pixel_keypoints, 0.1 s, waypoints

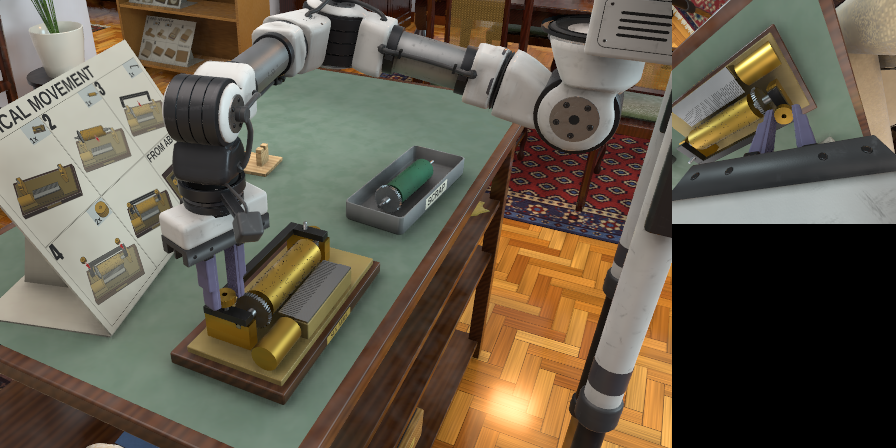R -130 79 729, -1 85 52, -69 37 -62, 24. Base. Camera 1391, 0 -85 -52

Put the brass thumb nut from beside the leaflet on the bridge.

R379470503393595495385610509
